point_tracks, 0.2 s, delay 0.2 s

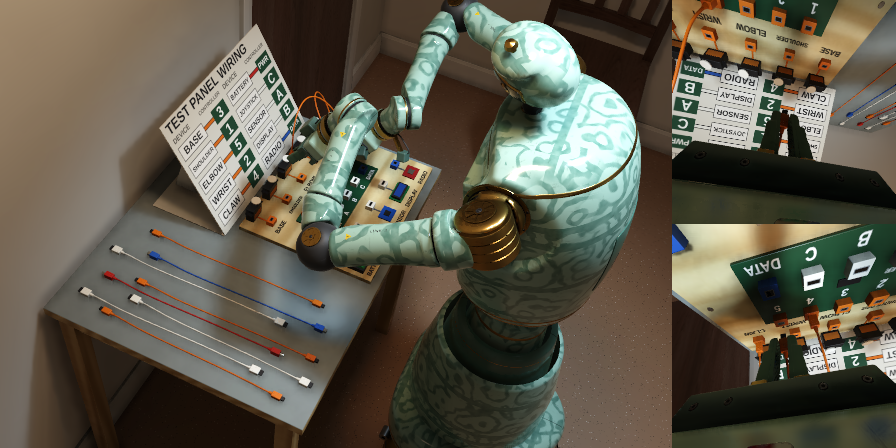R 28 -185 1950, -61 30 74, -42 67 -62, 12. L -89 -151 1774, -61 31 73, -41 66 -63, 12. Base. Camera 1433, 9 -65 -76
0: (378.7, 127.4, 1.862)
1: (349.3, 142.6, 1.960)
2: (343.9, 150.6, 1.940)
10: (327.4, 132.6, 1.687)
11: (291.3, 158.6, 1.764)
12: (297.6, 149.8, 1.784)
base: (0.000, 0.000, 0.000)

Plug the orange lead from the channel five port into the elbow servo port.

0: (377.9, 130.5, 1.871)
1: (347.5, 147.1, 1.965)
2: (344.1, 152.1, 1.952)
10: (327.7, 132.6, 1.687)
11: (292.7, 156.9, 1.768)
12: (296.7, 151.4, 1.781)
